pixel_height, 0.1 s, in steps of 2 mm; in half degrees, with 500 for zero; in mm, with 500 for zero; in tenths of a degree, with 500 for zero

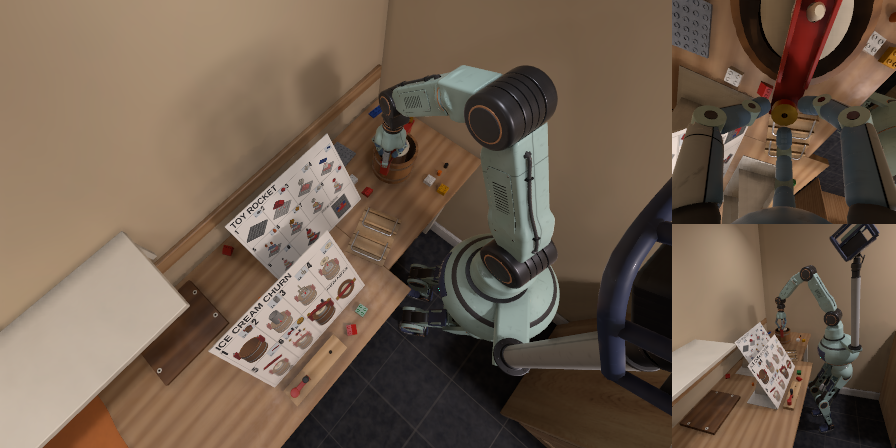R 129 892 596, 0 100 0, 71 0 -70, 33, tips 0 -24 146, 22 12 147, -21 12 146. Base. Camera 1861, -4 93 37, 100 4 0

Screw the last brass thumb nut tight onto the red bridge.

R386154488500468500501t500500500i500500500m499501501 B500500500
